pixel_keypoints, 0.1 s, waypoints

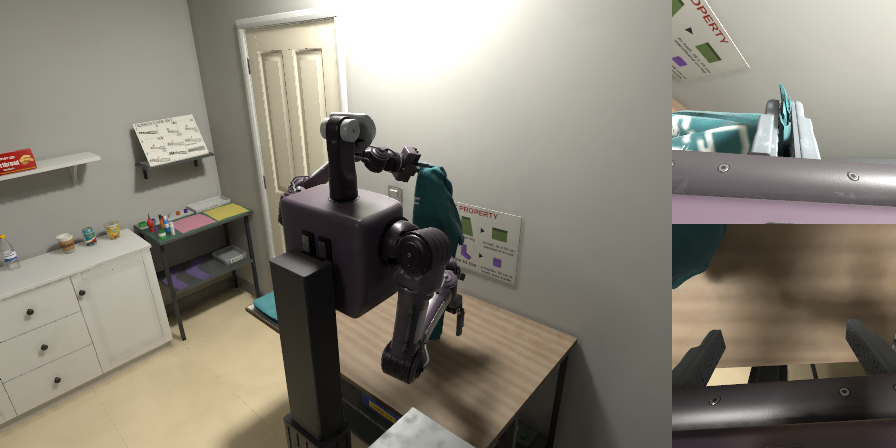R 344 325 1418, 7 92 38, 70 23 -67, 110. L 322 -191 1502, 91 8 40, 32 -75 -58, 9. Base. Camera 1100, -7 -92 -39

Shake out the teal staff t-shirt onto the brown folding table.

R606600500588637500622660500 L561363480595360476592365475
